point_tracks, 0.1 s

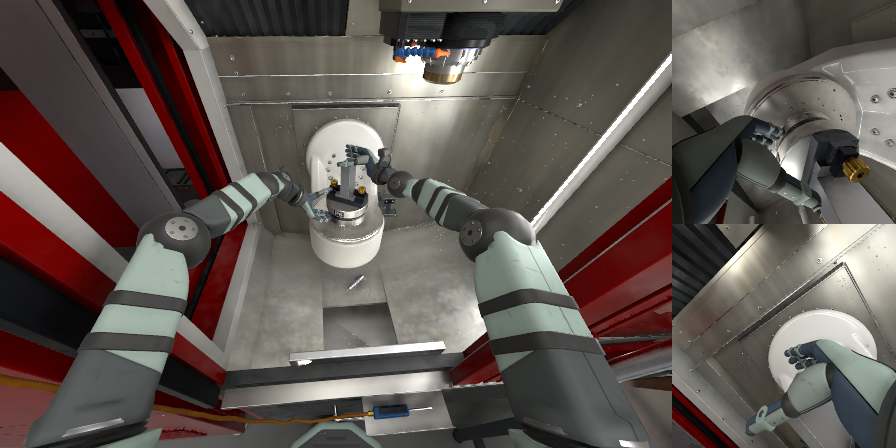R 26 -206 676, -96 -16 23, 28 -68 67, 81, tips 13 -12 103, 18 91 103, 3 90 105, -11 90 102. L -28 -72 742, 83 -22 51, 17 -78 -61, 81, tips 13 10 103, 17 -86 105, 3 -90 105, -11 -91 102. Base. Head 0 43. Camera 1566, 0 -72 -69
0: (383.7, 158.7, 0.649)
1: (339.2, 163.2, 0.642)
2: (347.5, 147.2, 0.710)
3: (0.013, -0.012, 0.103)
4: (0.018, 0.091, 0.103)
5: (0.003, 0.090, 0.105)
6: (-0.011, 0.090, 0.102)
10: (292.9, 208.0, 0.681)
11: (328.7, 188.1, 0.712)
12: (324.3, 213.6, 0.773)
13: (0.013, 0.010, 0.103)
14: (0.017, -0.086, 0.105)
15: (0.003, -0.090, 0.105)
16: (-0.011, -0.091, 0.102)
base: (0.000, 0.000, 0.000)
head: (0.001, 0.758)

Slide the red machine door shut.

0: (385.1, 153.5, 0.636)
1: (339.7, 158.0, 0.629)
2: (348.2, 142.2, 0.697)
3: (0.013, -0.011, 0.103)
4: (0.018, 0.090, 0.104)
10: (292.9, 208.0, 0.680)
11: (328.8, 188.1, 0.711)
12: (324.4, 213.5, 0.772)
14: (0.017, -0.089, 0.104)
16: (-0.011, -0.090, 0.102)
head: (-0.001, 0.757)
